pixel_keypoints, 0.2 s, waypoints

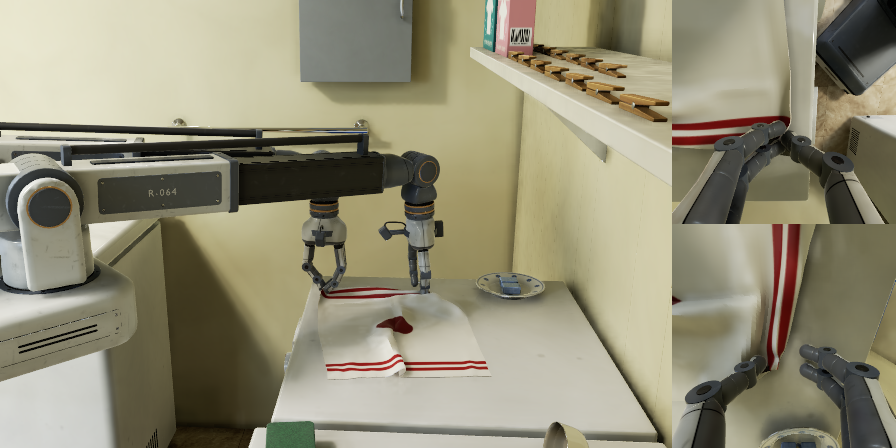R 177 123 1497, 7 95 32, -5 -32 95, 35, tips 0 -28 146, 12 25 146, -12 25 147. L -23 124 1511, 1 96 26, -99 -3 14, 0, tips 0 5 146, 12 -6 147, -12 -5 148. Camera 575, -1 -96 -28

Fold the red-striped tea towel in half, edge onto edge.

R579494490583583492578570488t500502500i500500500m500500500 L487504500t500491496i500507497m500508496
